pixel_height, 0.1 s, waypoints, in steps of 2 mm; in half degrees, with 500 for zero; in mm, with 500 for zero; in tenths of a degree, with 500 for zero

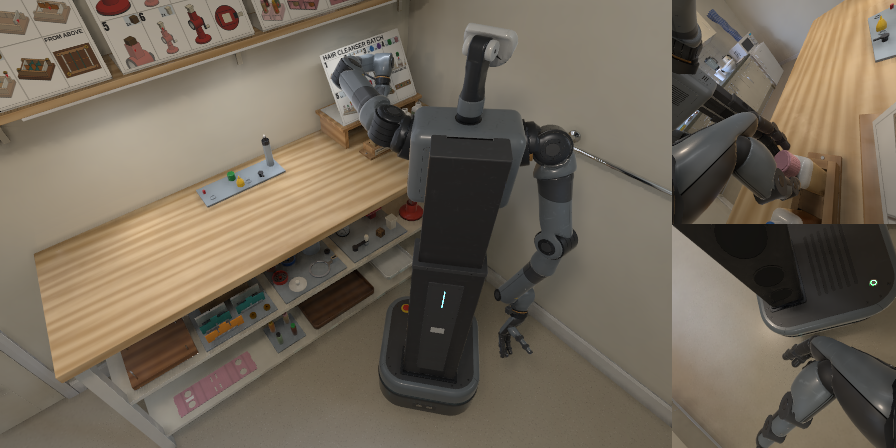R 562 1429 712, 21 46 -86, -46 82 33, 96, tips 17 -13 122, 29 106 123, 6 107 125, -18 107 121. L 101 878 1492, 0 100 0, 23 0 97, 41, tips 17 -18 123, 26 -75 125, 6 -75 124, -13 -40 67. Base. Camera 1896, -5 70 71, 100 8 0

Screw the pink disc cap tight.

R515351233500500500500t500500500 L375118509500502500486t500491500i499509500m500509500r500500500 B500500500
